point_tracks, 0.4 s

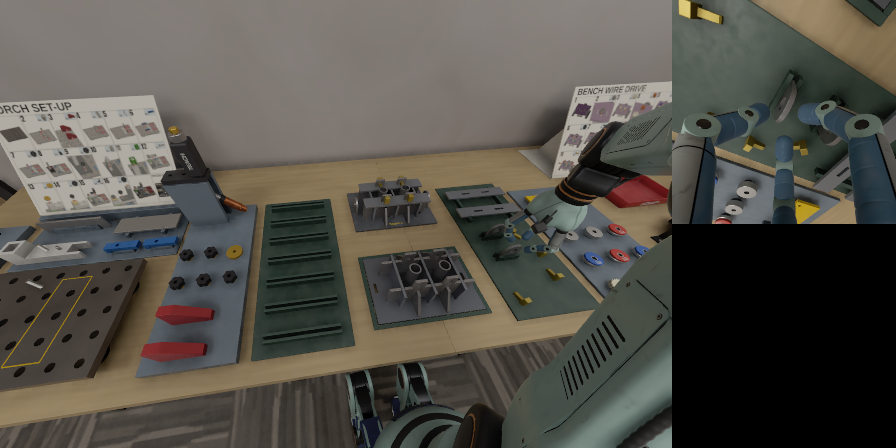R 468 41 559, 0 64 77, -12 -76 64, 30, tips 0 -23 147, 20 12 146, -20 12 147. Base. Camera 536, 0 -64 -77
0: (559.0, 205.5, 0.467)
1: (529.2, 247.7, 0.543)
2: (516.0, 231.4, 0.575)
3: (0.000, -0.023, 0.147)
4: (0.020, 0.012, 0.146)
5: (-0.020, 0.012, 0.147)
base: (0.000, 0.000, 0.000)

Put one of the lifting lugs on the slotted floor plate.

0: (554.9, 207.8, 0.476)
1: (526.0, 248.9, 0.552)
2: (513.4, 233.2, 0.583)
3: (0.000, -0.021, 0.147)
4: (0.018, 0.011, 0.147)
5: (-0.018, 0.011, 0.147)
